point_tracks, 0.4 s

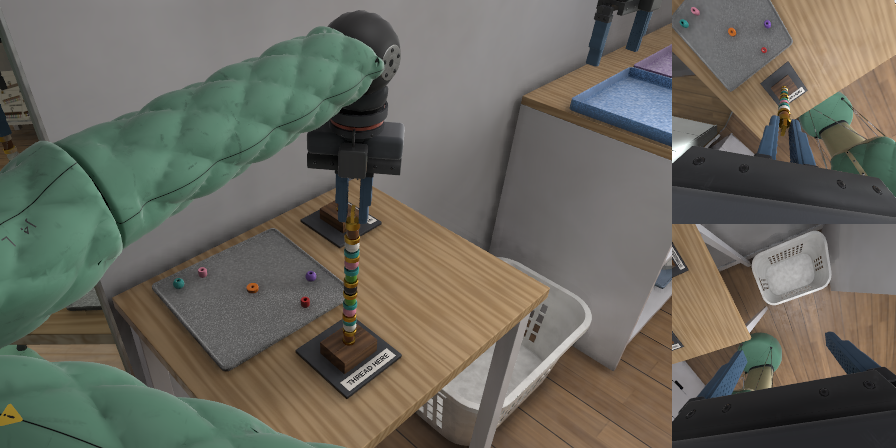R 478 -298 990, -1 80 60, 80 -35 49, 110. L 22 -16 745, -1 80 60, 99 9 -10, 15. Base. Camera 712, 1 -80 -60
0: (635.9, -24.5, 0.919)
1: (591.4, 57.5, 0.958)
2: (634.2, 42.0, 1.022)
10: (355.6, 126.7, 0.674)
11: (366.0, 211.7, 0.743)
12: (338.7, 209.3, 0.747)
base: (0.000, 0.000, 0.000)

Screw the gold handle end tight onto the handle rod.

0: (635.9, -24.5, 0.919)
1: (591.3, 57.5, 0.959)
2: (634.2, 42.0, 1.022)
10: (354.8, 127.0, 0.674)
11: (363.4, 211.9, 0.743)
12: (340.7, 210.1, 0.746)
